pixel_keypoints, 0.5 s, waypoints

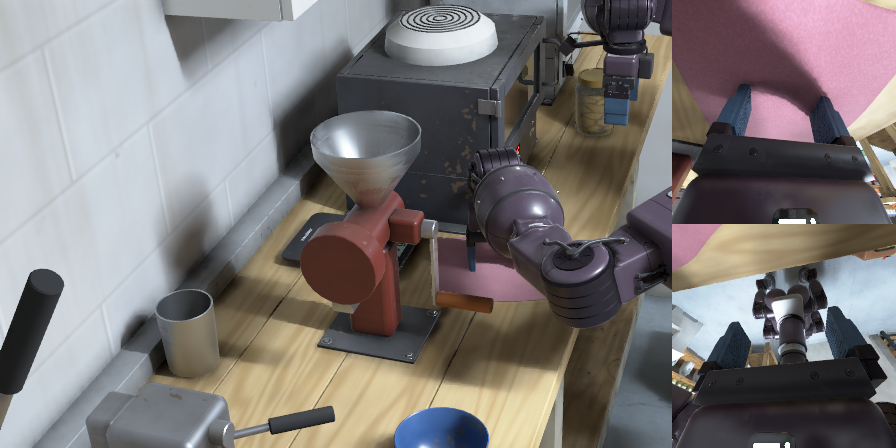R 491 -205 1883, 8 86 50, 37 -49 79, 94. L 276 61 1870, 8 86 50, 99 -2 -12, 74. Camera 1021, -8 -86 -50

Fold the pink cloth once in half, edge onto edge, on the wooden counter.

R786222500776341500787301500 L660460497686551497634553497
